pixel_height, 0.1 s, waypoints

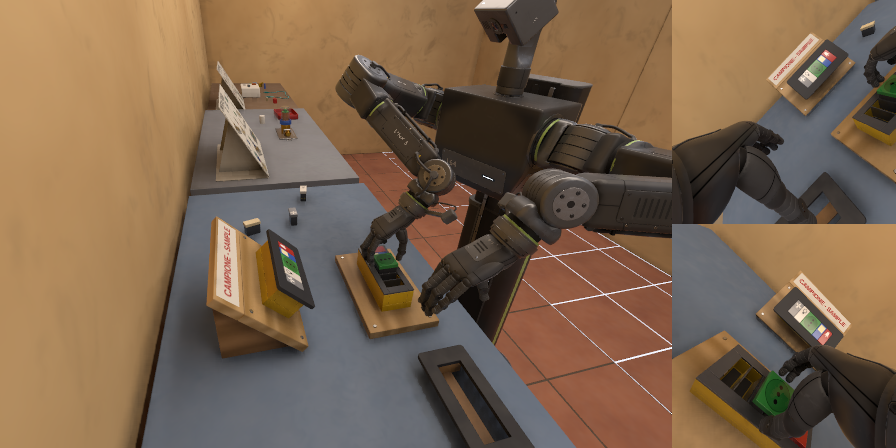R 125 449 616, 0 100 0, -96 0 -27, 53, tips 13 6 104, 20 72 105, 6 72 105, -9 33 54, -18 33 49. L 199 368 407, 0 100 0, 99 0 16, 81, tips 13 10 103, 18 -89 104, 3 -90 105, -11 -90 102, -24 -88 86. Base. Camera 539, 2 51 86, 100 -4 0

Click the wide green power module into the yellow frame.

R384253103500500500501t500500500i500500500m500500500r500500501l500500501 L453297172500499500500 B500500500
